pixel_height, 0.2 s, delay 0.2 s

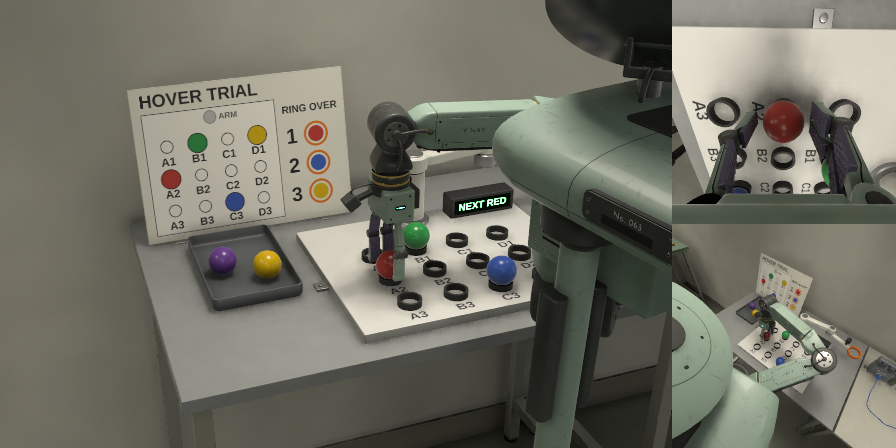R 82 733 1321, 0 100 0, -33 1 94, 67. Base. Camera 789, -1 45 89, 100 2 0

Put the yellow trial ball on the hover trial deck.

R387251074 B500500500
